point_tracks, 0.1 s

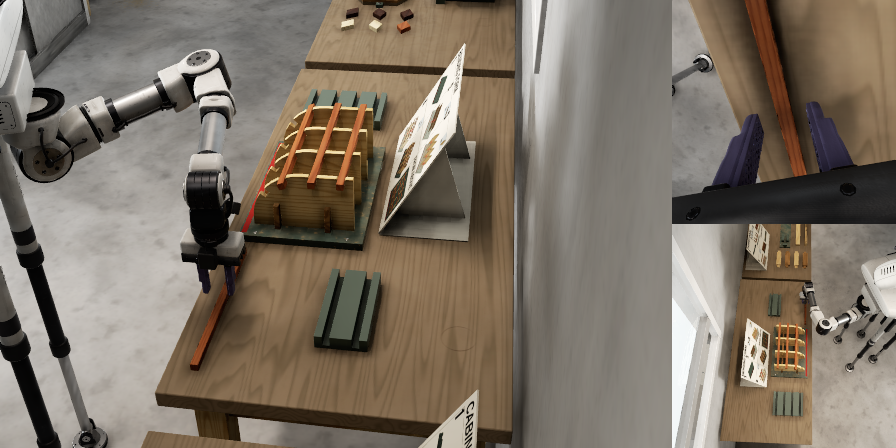R -226 121 1677, 3 81 58, 99 7 -15, 38. Base. Camera 1125, -3 -81 -58
0: (210.5, 235.8, 1.606)
1: (203.2, 284.6, 1.681)
2: (232.3, 287.0, 1.672)
base: (0.000, 0.000, 0.000)

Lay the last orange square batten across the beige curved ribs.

0: (211.0, 239.7, 1.612)
1: (203.8, 288.2, 1.686)
2: (232.7, 290.6, 1.677)
